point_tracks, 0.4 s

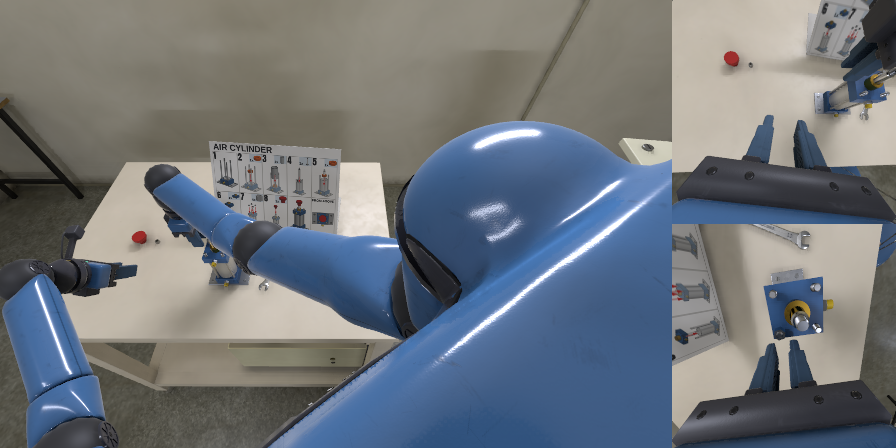R -383 42 866, 0 62 79, 4 79 -62, 18. L -521 112 762, 9 6 99, 99 12 -10, 30. Base. Head -48 52. Camera 877, 0 -62 -79
0: (181.2, 210.1, 0.772)
1: (199.5, 232.4, 0.878)
2: (196.3, 243.6, 0.854)
10: (78.3, 273.6, 0.642)
11: (132.5, 270.0, 0.759)
12: (113.6, 267.2, 0.764)
base: (0.000, 0.000, 0.000)
head: (-0.839, 0.908)

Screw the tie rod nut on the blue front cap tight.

0: (189.2, 211.6, 0.770)
1: (201.7, 235.3, 0.873)
2: (208.6, 243.5, 0.856)
10: (78.4, 273.6, 0.642)
11: (132.5, 270.0, 0.759)
12: (113.6, 267.2, 0.764)
head: (-0.837, 0.908)
